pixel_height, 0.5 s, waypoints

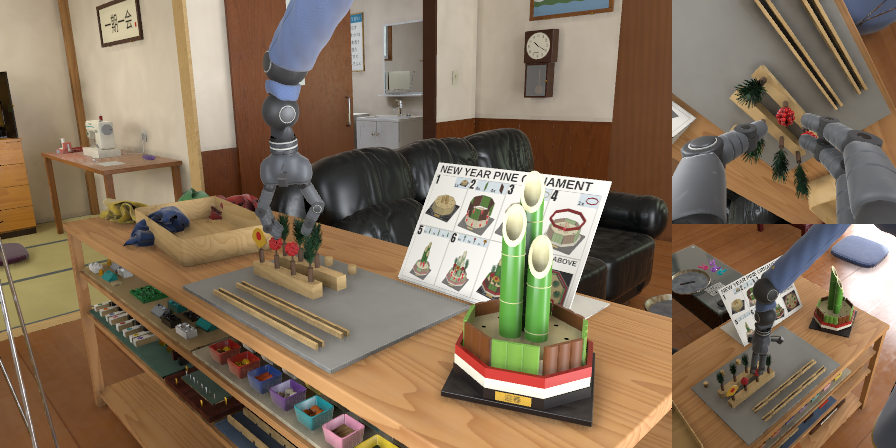R -113 320 1208, 1 98 17, -100 0 8, 42, tips 0 -33 177, 15 31 178, -15 32 178. Camera 476, -1 25 97, 100 4 0

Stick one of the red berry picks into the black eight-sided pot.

R292245111500500499501i500500500m500500500
